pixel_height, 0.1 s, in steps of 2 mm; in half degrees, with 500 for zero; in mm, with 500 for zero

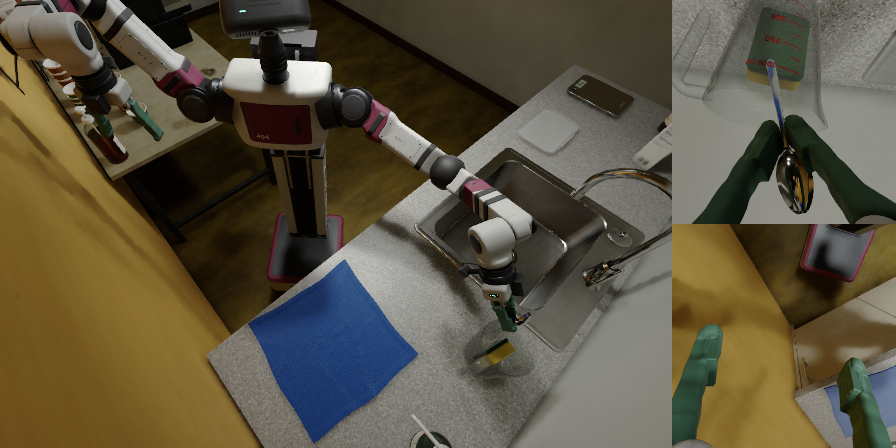R -450 514 545, 0 100 0, 100 0 -7, 100. L 382 707 177, 36 71 -60, 60 32 73, 4. Camera 1791, 1 86 51, 100 -1 0

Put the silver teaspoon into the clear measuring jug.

R131131638 L503327534510510491497
